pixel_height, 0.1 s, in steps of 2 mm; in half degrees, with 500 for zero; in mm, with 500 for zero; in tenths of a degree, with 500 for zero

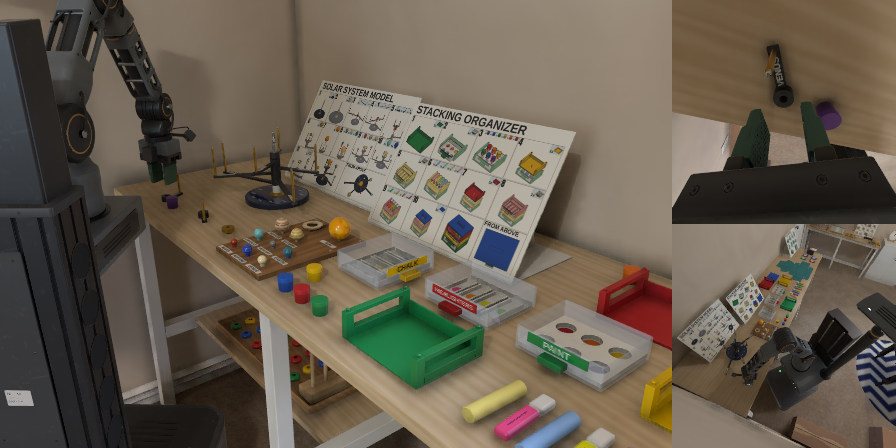R -465 461 1523, 0 100 0, 89 0 -46, 36. Base. Camera 1285, -1 37 93, 100 2 0

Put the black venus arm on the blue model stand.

R163181406500500500500 B500500500
